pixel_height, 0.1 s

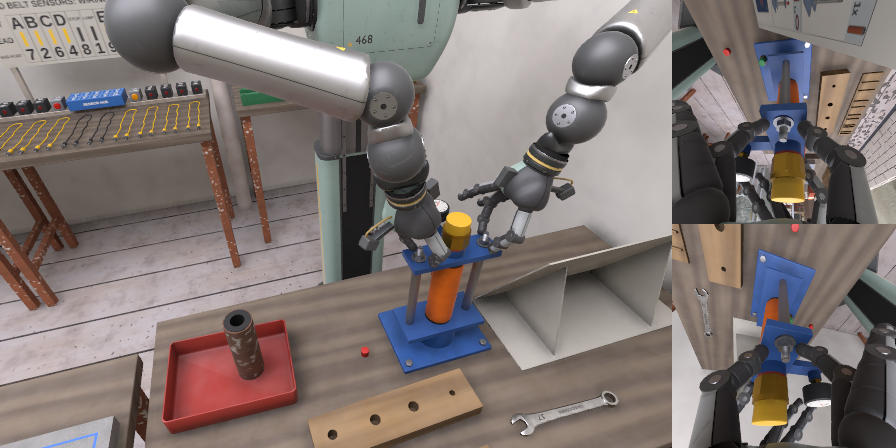R 137 462 498, 28 94 21, -61 0 79, 31, tips 0 -28 146, 23 97 134, 0 21 147, -23 102 130. L 267 461 535, -34 94 -3, 10 0 -100, 32, tips 0 25 146, 23 -101 131, 0 -25 147, -23 -102 129. Base. Camera 734, -2 62 78, 100 3 0

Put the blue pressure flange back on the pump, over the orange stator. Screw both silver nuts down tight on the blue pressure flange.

R419250272500501500499t500503499i500503497m500500500r500501499 L488235272500500500497t500499500i500498498m500502499r500500500
